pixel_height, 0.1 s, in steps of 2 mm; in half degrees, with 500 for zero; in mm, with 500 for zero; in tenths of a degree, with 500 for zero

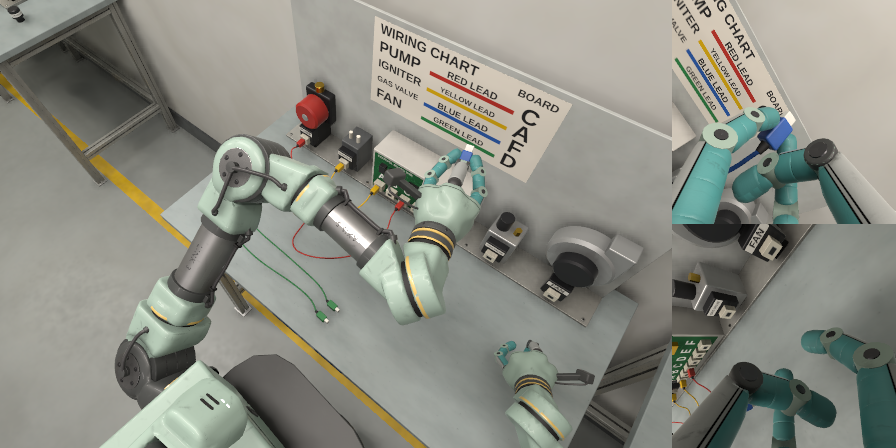R 372 888 236, 32 67 68, -28 75 -60, 36, tips 0 29 102, 22 12 146, -22 12 147. L 183 492 415, 43 3 90, 1 -100 3, 22, tips 0 -28 103, 14 -5 150, -13 -4 149. Base. Camera 1896, -3 85 52, 100 3 0

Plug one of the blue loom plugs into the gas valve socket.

R524345504500500500501t500500500i500500500m500500500 L464158702500500500485t500500500i488502495m512502496 B500500500
